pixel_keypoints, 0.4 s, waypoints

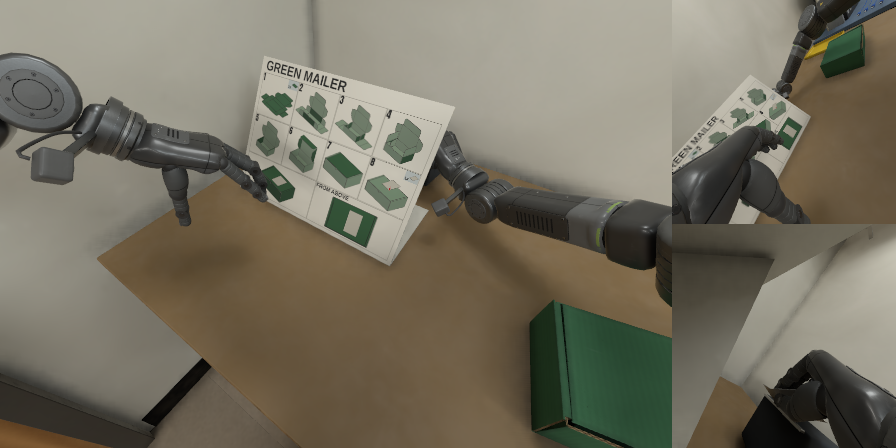R 175 -175 703, -44 -22 87, -24 -91 -35, 0, tips 16 43 124, 22 53 126, 4 52 124, -13 49 123, -28 50 109. L -168 -27 446, 13 65 75, -93 34 -13, 96, tips 15 12 123, 21 -105 124, 4 -106 126, -13 -107 122, -28 -104 102. Base. Head 0 37. Camera 1262, 0 -69 -73

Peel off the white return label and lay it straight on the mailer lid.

R617375485577384486576371487t502526487i497481491m500495497r501494497l500500500 L346368498349491499424453499t500500500i500500501m500500500l500500500 B500500500
